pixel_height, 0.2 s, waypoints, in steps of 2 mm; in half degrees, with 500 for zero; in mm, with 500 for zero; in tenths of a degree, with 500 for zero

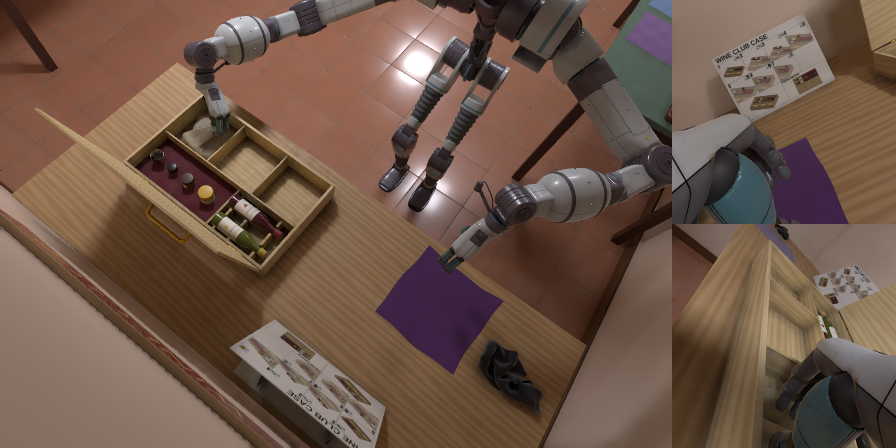R -323 1325 943, -21 97 -16, 50 -3 -86, 26, tips 21 35 153, 30 81 155, 6 82 155. L 438 1203 444, -11 99 8, 61 0 80, 50, tips 21 -23 153, 30 -93 154, 6 -93 155. Base. Camera 2197, 7 91 40, 100 -8 0

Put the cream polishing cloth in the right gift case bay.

R216127433500500500501t500500500i500500500m500500500 L449252497500500500501t500500500i500500500m500500500 B500500500
